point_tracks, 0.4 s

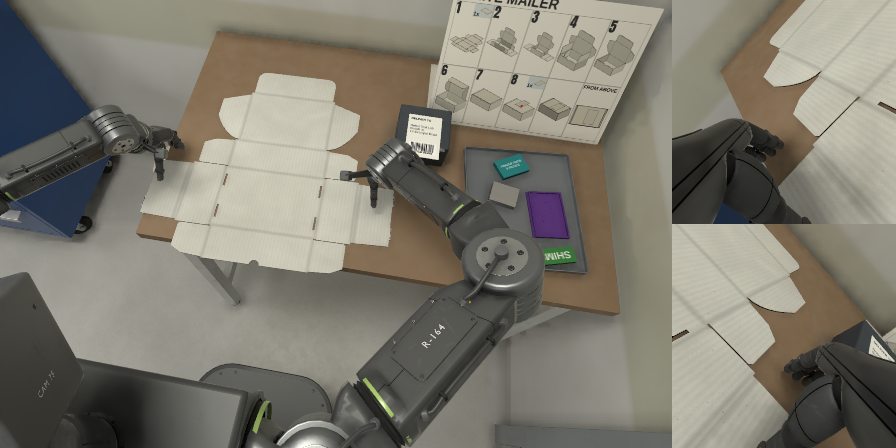R 84 -85 935, -2 57 82, 5 -82 57, 81, tips 13 -10 103, 18 89 104, 3 90 105, -11 90 102, -24 88 86. L -377 -144 956, -5 56 82, -23 80 -56, 81, tips 13 10 103, 18 -89 104, 3 -90 105, -11 -90 102, -24 -88 86. Base. Camera 1652, 1 -42 -91
0: (378.4, 145.8, 0.836)
1: (372.8, 202.7, 0.906)
2: (372.7, 168.0, 0.963)
3: (0.013, -0.010, 0.103)
4: (0.018, 0.089, 0.104)
5: (0.003, 0.090, 0.105)
6: (-0.011, 0.090, 0.102)
7: (-0.024, 0.088, 0.086)
10: (153.0, 119.1, 0.857)
11: (159.1, 175.8, 0.928)
12: (178.8, 144.3, 0.984)
13: (0.013, 0.010, 0.103)
14: (0.018, -0.089, 0.104)
15: (0.003, -0.090, 0.105)
16: (-0.011, -0.090, 0.102)
17: (-0.024, -0.088, 0.086)
base: (0.000, 0.000, 0.000)

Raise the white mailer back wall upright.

0: (376.0, 157.3, 0.849)
1: (370.6, 212.3, 0.919)
2: (370.8, 177.4, 0.976)
5: (0.003, 0.089, 0.105)
10: (154.6, 130.2, 0.869)
11: (160.7, 185.3, 0.940)
12: (180.0, 153.4, 0.996)
